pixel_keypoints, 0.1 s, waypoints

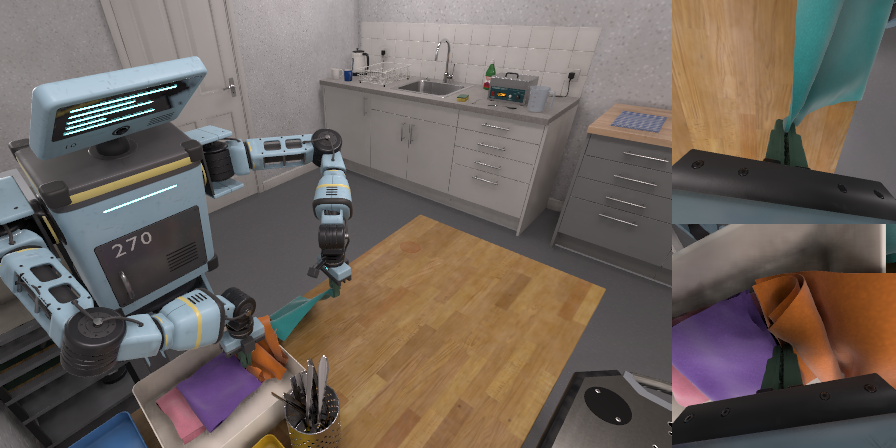R -250 383 1015, -2 87 50, 78 -30 55, 2. L -2 209 1130, 4 84 54, -58 -42 69, 3. Base. Camera 1651, -4 -84 -54

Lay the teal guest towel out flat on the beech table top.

R400651484403701487412692491 L496554500496596500500602500 B501500500
